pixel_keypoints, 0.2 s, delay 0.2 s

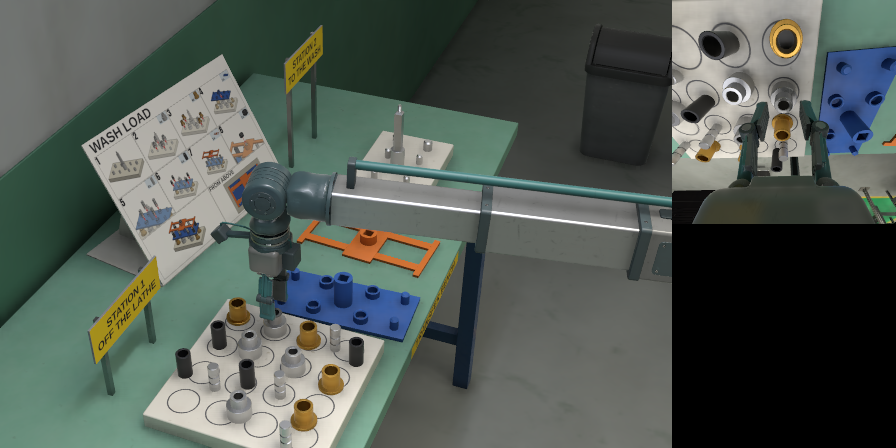R -105 132 1635, 0 81 59, 36 -55 75, 40. Base. Camera 1138, 0 -81 -59

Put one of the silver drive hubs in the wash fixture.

R435547508 B500500500
